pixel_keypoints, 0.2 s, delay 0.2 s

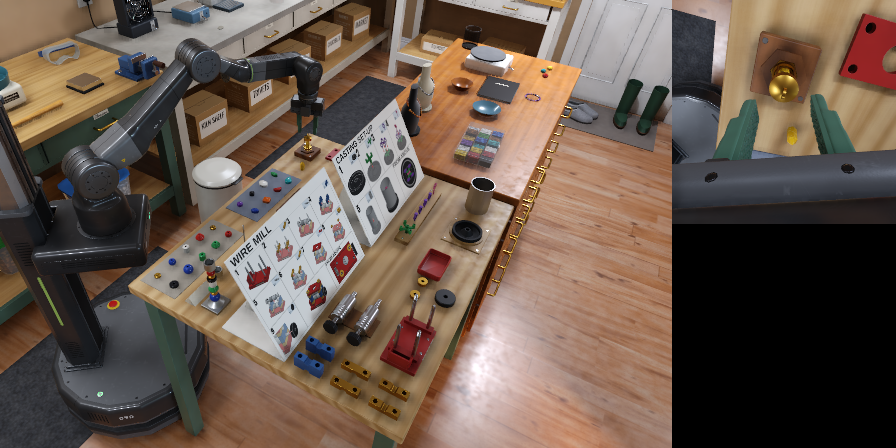R -102 -336 1789, -5 74 67, 98 16 -9, 44. Base. Camera 1064, 5 -74 -67

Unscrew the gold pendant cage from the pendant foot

R471319510464362509478366509 B500500500
